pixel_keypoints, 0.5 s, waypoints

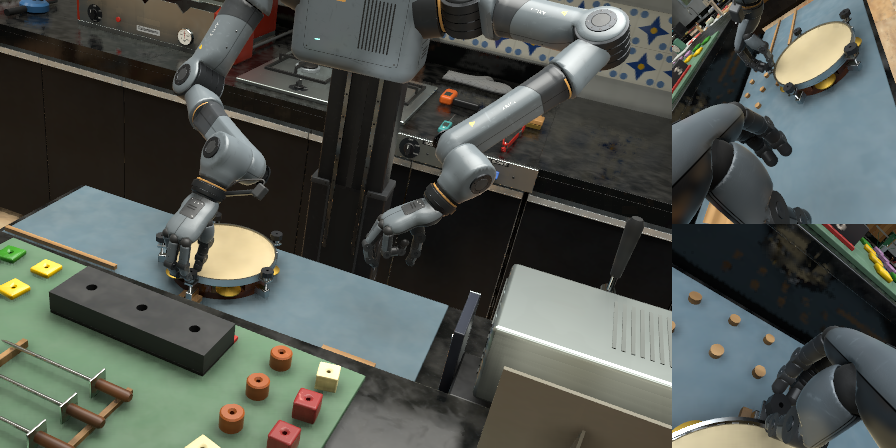R -268 84 1305, -12 86 49, -53 36 -77, 18, tips 16 29 123, 25 64 124, 6 63 125, -13 41 57. L 106 63 1323, -13 87 48, 98 4 20, 55, tips 16 -11 123, 27 -83 125, 6 -83 125, -13 -40 66. Base. Camera 815, 14 -87 -48

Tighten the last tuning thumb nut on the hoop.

R359482497363568486350565507t500501500i500500500m500500500r500501499 L567466500576550500534549499t500500500i500500500m500500500r500500500 B500500500
